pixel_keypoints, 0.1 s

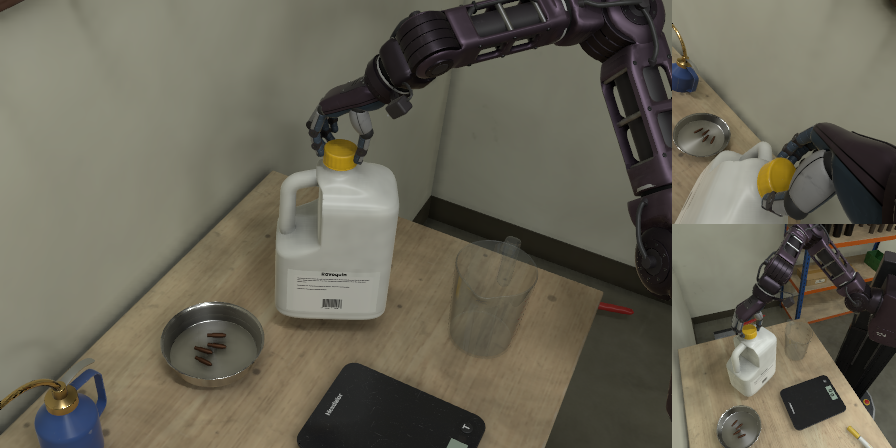R 5 -97 1084, -6 76 64, -93 -27 24, 39, tips 12 14 105, 18 64 105, 3 66 106, -11 60 102, -23 61 92. Camera 934, 6 -76 -64

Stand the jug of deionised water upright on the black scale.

R518287473528411479495403471t502532489i499483496m500489496r501494498l500500500
